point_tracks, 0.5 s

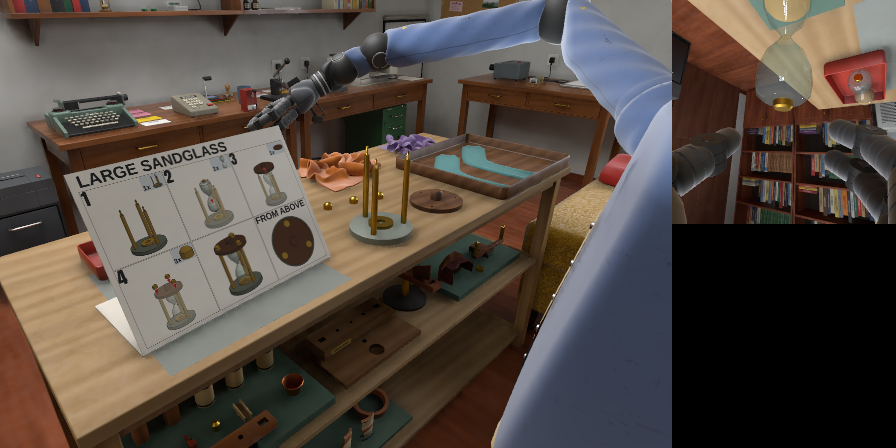R -202 -251 1146, -84 54 5, 21 41 -89, 78, tips 0 -51 177, 15 49 178, -15 49 178. Base. Camera 493, -1 -90 -44
0: (295.3, 99.0, 1.139)
1: (255.1, 120.9, 1.189)
2: (257.0, 129.3, 1.103)
3: (0.000, -0.051, 0.177)
4: (0.015, 0.049, 0.178)
5: (-0.015, 0.049, 0.178)
base: (0.000, 0.000, 0.000)

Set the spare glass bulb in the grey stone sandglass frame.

0: (296.0, 102.2, 1.143)
1: (255.7, 123.3, 1.194)
2: (257.7, 132.5, 1.107)
4: (0.015, 0.050, 0.178)
